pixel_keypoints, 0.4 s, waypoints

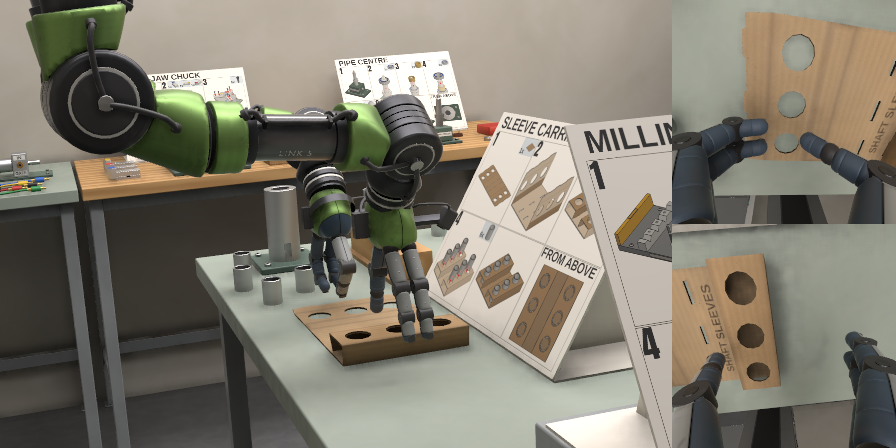R 74 112 1242, 8 98 16, 29 13 -95, 126, tips 0 -75 145, 12 74 147, -12 74 147. L 2 102 1463, 9 99 13, 29 10 -95, 30, tips 0 24 130, 12 -23 130, -12 -23 130. Base. Camera 1284, -6 -98 -21

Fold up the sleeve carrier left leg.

R550500507537623506578662507t500500500i500500499m500500499 L483484515497608509486601512t500500500i500500500m500501500 B500500500
